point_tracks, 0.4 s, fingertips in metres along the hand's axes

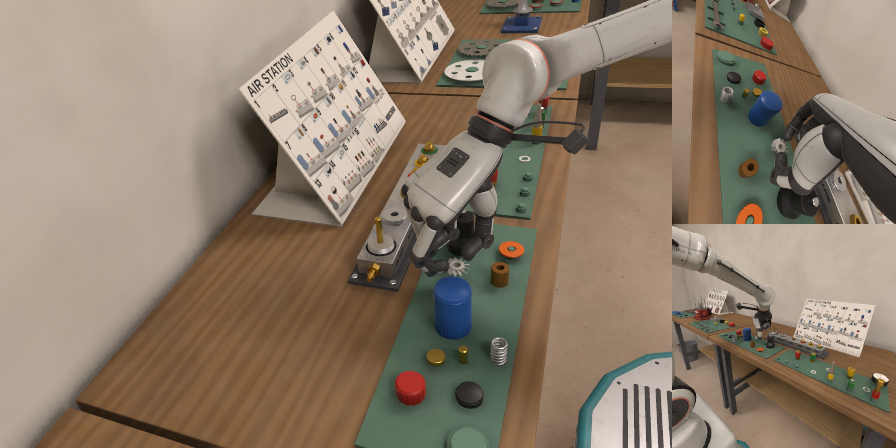R 177 62 840, 13 80 59, -87 37 -31, 14, tips 24 41 155, 25 89 157, 9 64 90, -15 61 80, -32 59 72. Base. Camera 598, -13 -80 -58
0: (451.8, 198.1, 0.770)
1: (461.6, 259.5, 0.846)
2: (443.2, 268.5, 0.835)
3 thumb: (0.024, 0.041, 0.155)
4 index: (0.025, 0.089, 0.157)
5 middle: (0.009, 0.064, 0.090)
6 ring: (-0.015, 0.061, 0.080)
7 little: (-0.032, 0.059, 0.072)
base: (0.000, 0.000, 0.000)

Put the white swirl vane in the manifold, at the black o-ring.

0: (433.6, 171.6, 0.762)
1: (441.8, 238.6, 0.834)
2: (429.7, 242.6, 0.830)
3 thumb: (0.025, 0.050, 0.152)
4 index: (0.026, 0.081, 0.153)
5 middle: (0.009, 0.063, 0.090)
6 ring: (-0.014, 0.061, 0.080)
7 little: (-0.031, 0.059, 0.072)
